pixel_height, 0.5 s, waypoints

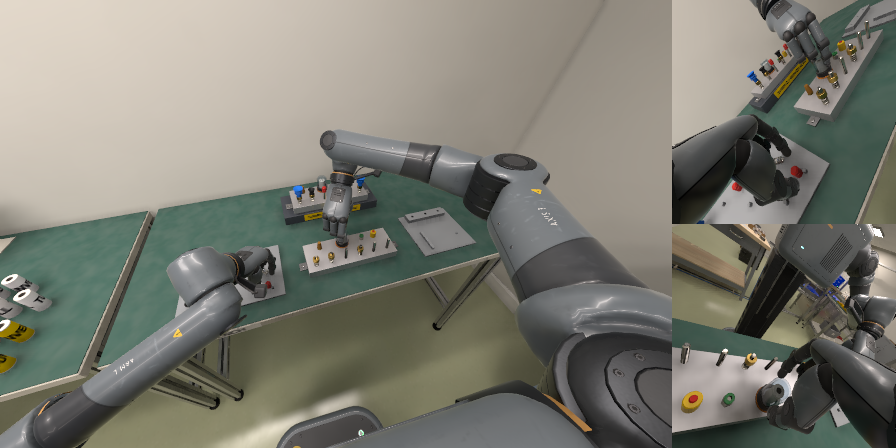R 14 468 434, 0 100 -4, -29 -4 -96, 25, tips 17 18 123, 26 75 125, 6 44 74, -13 40 67. L -180 495 303, 1 100 4, -15 4 -99, 17, tips 17 -23 124, 26 -70 125, 6 -43 75, -13 -40 66. Base. Head -14 45. Camera 537, 0 71 71, 100 0 0

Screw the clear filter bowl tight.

R340232069500518500493t500505500i499494500m500500500r500500500 L264277042500500500499t500500500i500500499m500500500r500500500 B500500500
